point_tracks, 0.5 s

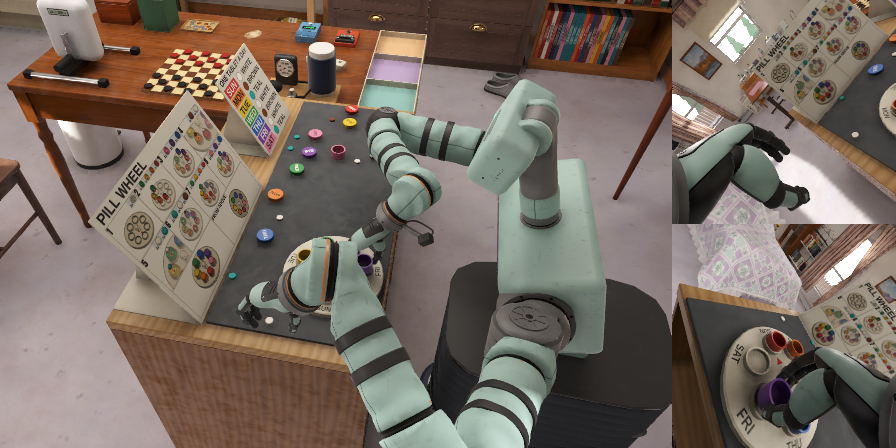R 59 80 1076, -1 65 76, -97 17 -15, 31, tips 13 17 105, 18 61 105, 3 61 105. L -95 151 790, 0 70 72, 96 21 -20, 45, tips 13 -11 105, 18 -69 106, 3 -68 105. Camera 881, 1 -70 -72
0: (366.1, 223.6, 0.985)
1: (374.8, 258.9, 1.080)
2: (351.3, 263.3, 1.072)
3: (0.013, 0.017, 0.105)
4: (0.018, 0.061, 0.105)
5: (0.003, 0.061, 0.105)
10: (265.9, 272.3, 0.704)
11: (293.2, 326.7, 0.784)
12: (253.5, 316.1, 0.797)
13: (0.013, -0.011, 0.105)
14: (0.018, -0.069, 0.106)
15: (0.003, -0.068, 0.105)

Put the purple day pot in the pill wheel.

0: (366.4, 219.4, 0.990)
1: (371.1, 257.9, 1.080)
2: (355.2, 262.1, 1.072)
3: (0.014, 0.036, 0.100)
4: (0.018, 0.048, 0.103)
5: (0.004, 0.055, 0.103)
10: (266.0, 272.1, 0.705)
11: (293.3, 326.5, 0.784)
12: (253.4, 315.9, 0.797)
13: (0.013, -0.010, 0.105)
15: (0.003, -0.069, 0.106)
